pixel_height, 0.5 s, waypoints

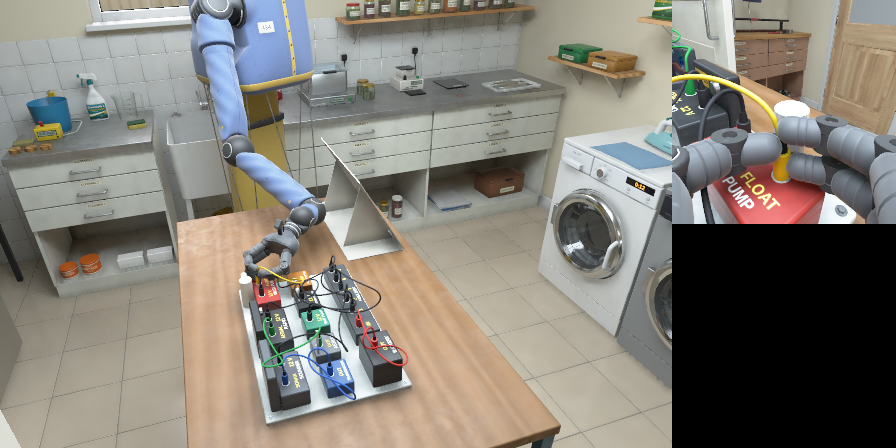R -246 783 1098, -44 18 -88, -90 1 45, 0, tips 0 -13 158, 15 4 159, -15 13 161. Base. Camera 871, -2 50 87, 100 3 0

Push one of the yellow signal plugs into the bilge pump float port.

R258269099500500500520t500491501i500517501m500509499 B500500500
